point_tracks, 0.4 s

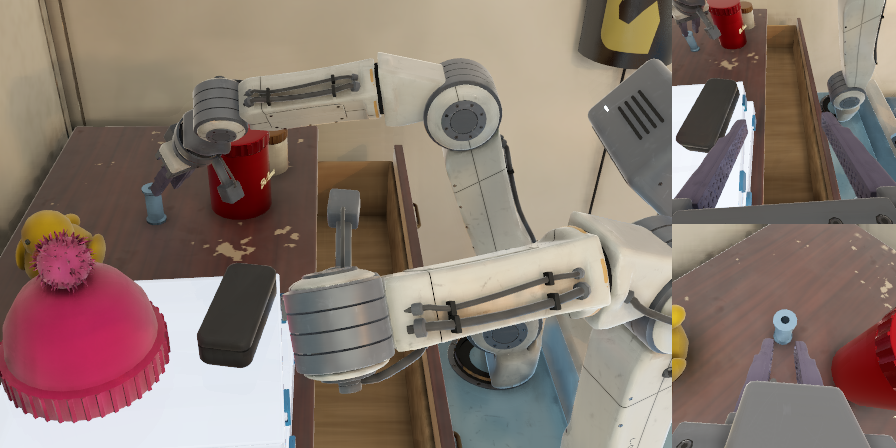R -253 -59 1154, -45 33 83, 74 -37 56, 22. L 13 69 758, 5 1 100, 99 -9 -4, 80. Camera 2120, 0 -83 -56
0: (189.9, 150.7, 1.054)
1: (153.8, 188.3, 1.142)
2: (178.0, 178.7, 1.165)
10: (344.2, 304.9, 0.639)
11: (399.2, 288.6, 0.756)
12: (297.9, 297.5, 0.761)

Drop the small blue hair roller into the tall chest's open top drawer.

0: (185.3, 158.0, 1.075)
1: (140.2, 198.4, 1.154)
2: (183.4, 181.1, 1.196)
10: (344.3, 304.8, 0.639)
11: (399.3, 288.5, 0.756)
12: (298.0, 297.4, 0.761)
